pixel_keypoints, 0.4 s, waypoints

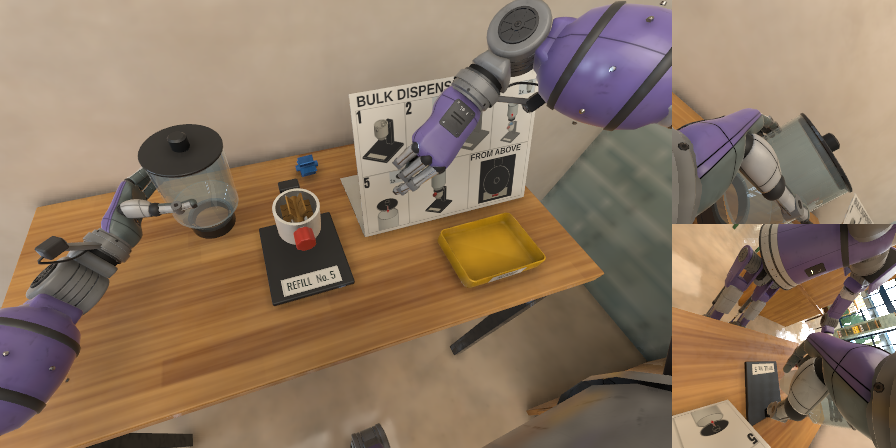R 117 -81 493, -40 35 85, -46 73 -51, 33, tips 15 14 124, 15 80 125, 6 44 74, -10 40 66. L -270 -76 520, 86 -44 25, 50 71 -49, 96, tips 15 14 121, 21 -112 121, 4 -113 121, -12 -112 118. Base. Head -22 55. Camera 1375, 0 -58 -82

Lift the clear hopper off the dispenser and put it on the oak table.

R624359500576410503564444498t500500500i500500500m500500500r500499500 L286495610356498589348432588t500472503i500521505m500512502r500506502 B500500500
